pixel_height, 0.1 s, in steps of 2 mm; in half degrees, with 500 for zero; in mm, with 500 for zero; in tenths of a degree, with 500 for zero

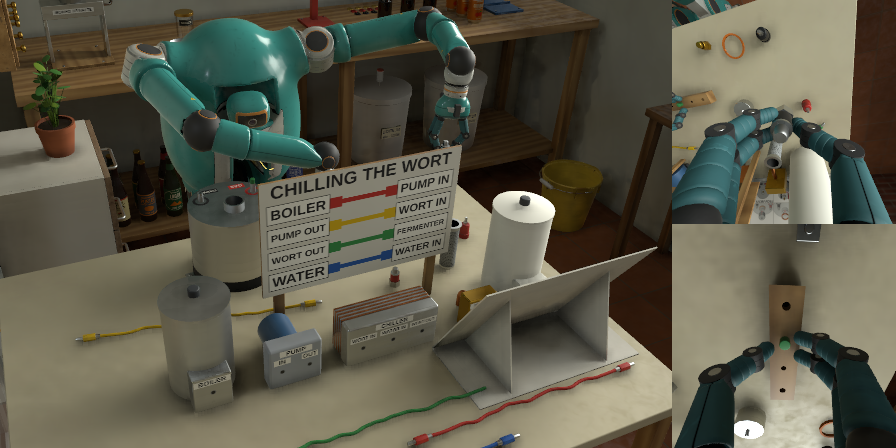R -8 1051 1544, 0 100 0, -49 0 87, 21, tips 0 -19 145, 12 19 146, -12 18 146. L 311 857 1683, -6 100 -8, 99 7 15, 11, tips 0 15 145, 12 -15 146, -12 -12 146. Base. Camera 1877, 1 55 84, 100 -2 0

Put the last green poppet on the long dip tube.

R322235413500500500494t500504500i500496500m500497500 L445147510500500500489t500488495i500512495m500506498 B500500500
